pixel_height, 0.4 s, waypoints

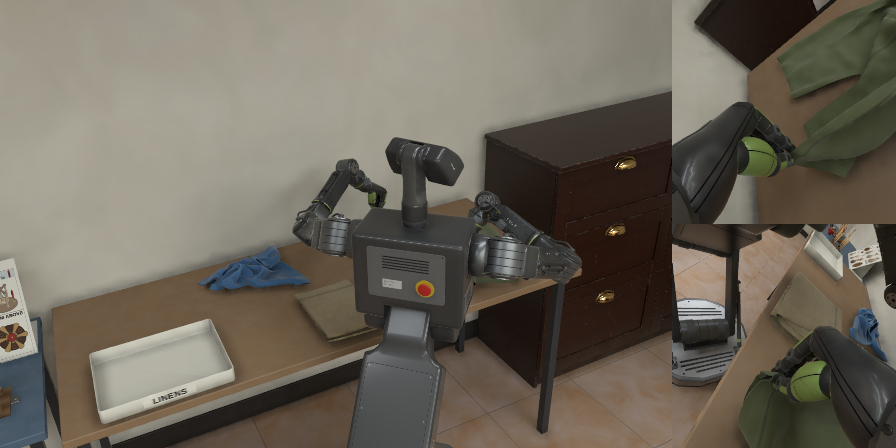R 322 1048 1710, 0 100 0, -93 0 -38, 0, tips 14 38 125, 23 52 126, 4 55 127, -13 47 121, -27 48 109. L 87 1018 2074, 0 100 0, -87 0 -49, 0, tips 13 -40 125, 21 -51 126, 3 -51 126, -12 -47 122, -28 -49 109. Base. Camera 1166, -3 45 89, 100 6 0

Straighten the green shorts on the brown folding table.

R444285068500500500500t505537481i495480491m501487493r500500500l500501500 L361233080500500500500t506464482i498520491m501509495r500500500l500500500 B500500500
